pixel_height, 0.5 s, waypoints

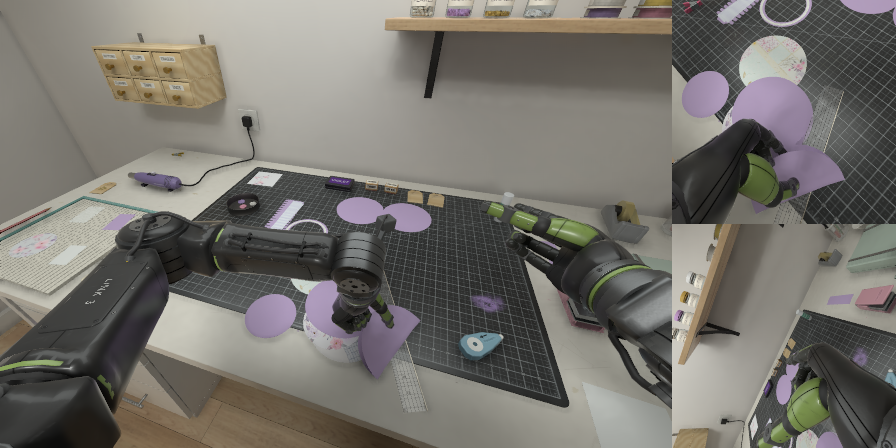R 231 210 308, -57 0 82, 76 39 53, 72, tips 15 -12 123, 16 104 124, 5 47 87, -10 43 88, -23 45 93. L 81 471 313, 58 81 -8, 67 -53 -52, 17, tips 15 -24 124, 15 -70 125, 7 -43 74, -10 -40 66, -21 -39 59. Camera 512, 0 61 80, 100 0 0

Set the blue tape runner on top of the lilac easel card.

R507215291500496496486t500511501i498491501m501497488r501498478l502494466 L375316043500500500499t500500500i500500500m500500500r500500499l501500500
